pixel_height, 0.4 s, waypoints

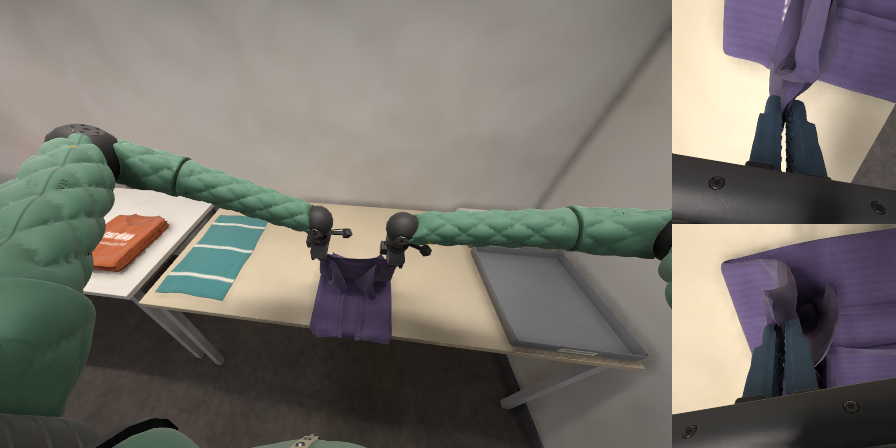R 185 609 496, 3 97 23, -12 24 -96, 5. L -45 608 525, 3 97 24, -13 24 -96, 6. Base. Camera 823, 0 66 75, 100 0 0

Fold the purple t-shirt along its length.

R392241274499500500499 L325235275499500500501 B500500500
